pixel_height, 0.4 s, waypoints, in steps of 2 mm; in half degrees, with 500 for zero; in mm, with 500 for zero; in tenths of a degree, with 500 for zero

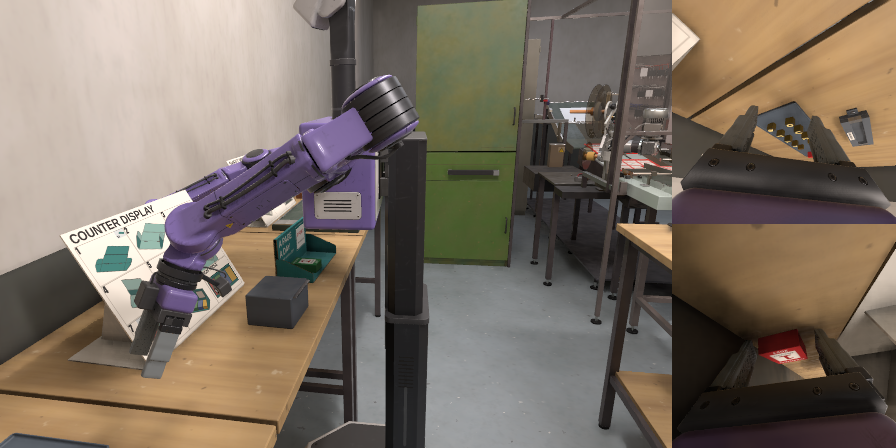R -560 473 1128, -18 78 -60, 96 0 -29, 82. L -304 381 621, -38 89 -27, 58 0 -82, 70. Base. Camera 1374, -1 27 96, 100 3 0

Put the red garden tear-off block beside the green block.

R132285451500500500485 L146357496 B500500500
